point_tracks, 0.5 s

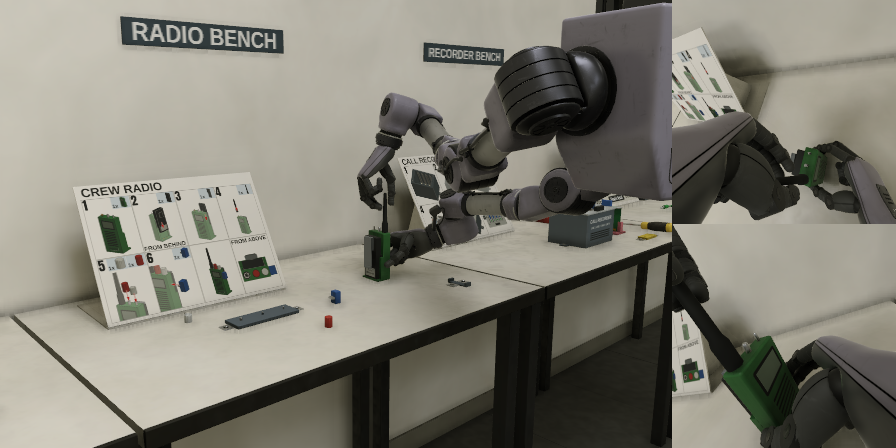R 109 91 1567, -70 59 -40, -59 -16 79, 54, tips 15 13 124, 24 82 125, 5 82 125, -12 43 55, -28 40 51. L 117 -52 1524, 35 93 14, 93 -33 -15, 14, tips 15 -32 124, 22 -62 125, 5 -61 125, -11 -40 65, -27 -37 59. Base. Camera 1229, -1 -98 -19
0: (409.9, 230.7, 1.616)
1: (388.4, 262.5, 1.538)
2: (369.2, 256.4, 1.597)
3: (0.015, 0.013, 0.124)
4: (0.024, 0.082, 0.125)
5: (0.005, 0.082, 0.125)
6: (-0.012, 0.043, 0.055)
7: (-0.028, 0.040, 0.051)
10: (366.2, 154.8, 1.507)
11: (389.8, 199.1, 1.521)
12: (376.4, 203.8, 1.526)
13: (0.015, -0.032, 0.124)
14: (0.022, -0.062, 0.125)
15: (0.005, -0.061, 0.125)
16: (-0.011, -0.040, 0.065)
17: (-0.027, -0.037, 0.059)
base: (0.000, 0.000, 0.000)

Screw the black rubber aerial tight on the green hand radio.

0: (410.0, 230.9, 1.615)
1: (386.4, 262.2, 1.544)
2: (371.2, 257.3, 1.590)
3: (0.018, 0.047, 0.116)
4: (0.026, 0.066, 0.124)
5: (0.003, 0.063, 0.121)
10: (369.4, 155.3, 1.480)
11: (388.3, 198.3, 1.529)
12: (377.5, 204.2, 1.515)
13: (0.015, -0.031, 0.124)
14: (0.022, -0.061, 0.125)
15: (0.005, -0.062, 0.125)
16: (-0.012, -0.040, 0.065)
